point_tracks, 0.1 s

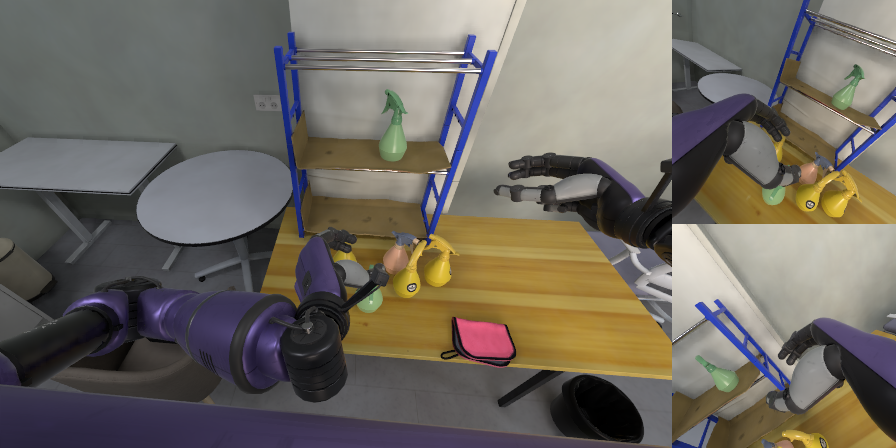R 445 -111 704, -71 -14 69, 64 -54 55, 85, tips 26 26 218, 41 138 220, 11 138 219, -17 70 115, -38 69 104. L 64 81 697, 61 0 79, 67 54 -52, 78, tips 27 -31 217, 41 -135 219, 11 -135 219, -18 -70 114, -37 -68 103. Camera 1596, 0 -71 -70
0: (574.2, 180.3, 0.621)
1: (505.8, 188.5, 0.675)
2: (518.1, 169.6, 0.733)
3: (0.026, 0.026, 0.218)
4: (0.041, 0.138, 0.220)
5: (0.011, 0.138, 0.219)
6: (-0.017, 0.070, 0.115)
7: (-0.038, 0.069, 0.104)
10: (330.6, 260.8, 0.602)
11: (375.4, 267.6, 0.671)
12: (347.3, 244.1, 0.722)
13: (0.027, -0.031, 0.217)
14: (0.041, -0.135, 0.219)
15: (0.011, -0.135, 0.219)
16: (-0.018, -0.070, 0.114)
17: (-0.037, -0.068, 0.103)

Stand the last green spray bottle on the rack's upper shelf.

0: (574.5, 180.3, 0.621)
1: (505.9, 188.4, 0.675)
2: (518.3, 169.5, 0.732)
6: (-0.017, 0.070, 0.116)
7: (-0.037, 0.069, 0.104)
10: (337.1, 281.2, 0.612)
11: (382.3, 281.8, 0.681)
12: (350.2, 257.3, 0.733)
13: (0.026, -0.026, 0.218)
14: (0.041, -0.138, 0.219)
15: (0.012, -0.138, 0.219)
16: (-0.018, -0.070, 0.116)
17: (-0.037, -0.068, 0.105)
